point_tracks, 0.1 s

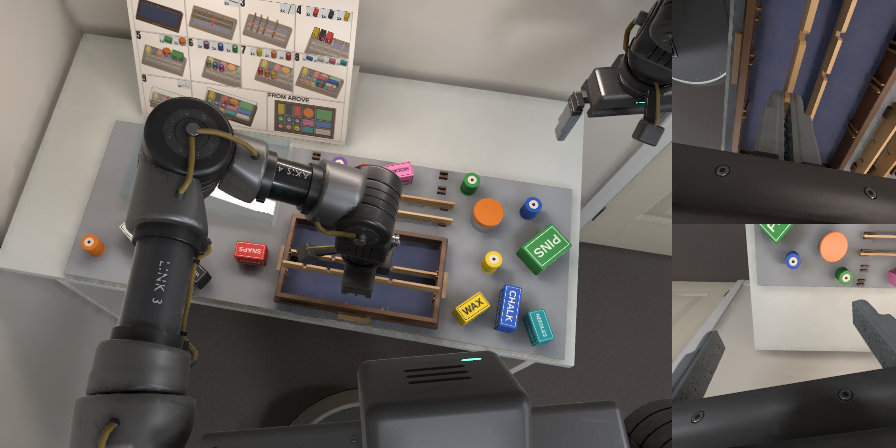R 380 -136 882, 1 36 93, -100 8 -2, 110. L 41 87 1049, 1 35 94, 18 -92 35, 3. Base. Camera 1113, -1 -35 -93
0: (641.1, 78.4, 0.770)
1: (648.4, 123.5, 0.883)
2: (557.7, 130.2, 0.881)
10: (361.9, 252.3, 0.937)
11: (360.6, 267.8, 1.053)
12: (358.4, 280.9, 1.045)
base: (0.000, 0.000, 0.000)

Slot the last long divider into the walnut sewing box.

0: (640.5, 78.4, 0.770)
1: (647.9, 123.6, 0.883)
2: (557.3, 130.2, 0.881)
10: (361.2, 255.5, 0.951)
11: (360.1, 271.3, 1.067)
12: (358.2, 282.5, 1.060)
